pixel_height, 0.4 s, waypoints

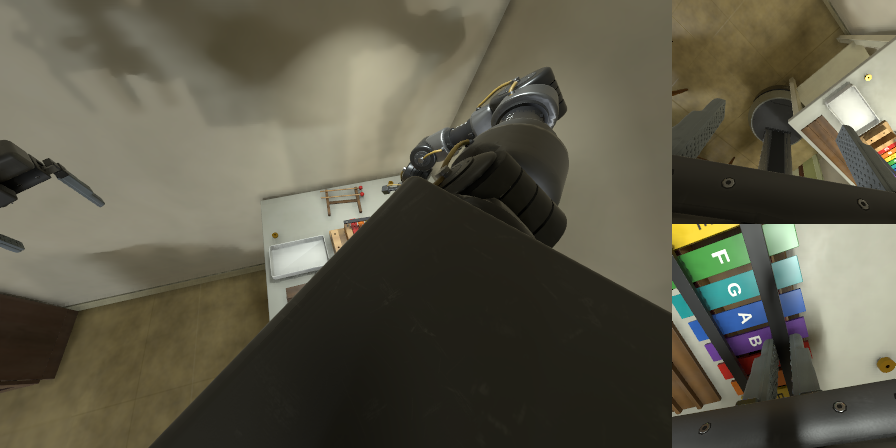R 256 720 513, 0 100 0, -17 0 98, 13. L -473 315 209, 0 100 0, 66 0 75, 110. Base. Head -49 57. Camera 818, 0 84 54, 100 0 0

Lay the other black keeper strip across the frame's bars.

R400213092500500500495 L055219503 B500500500 E501500
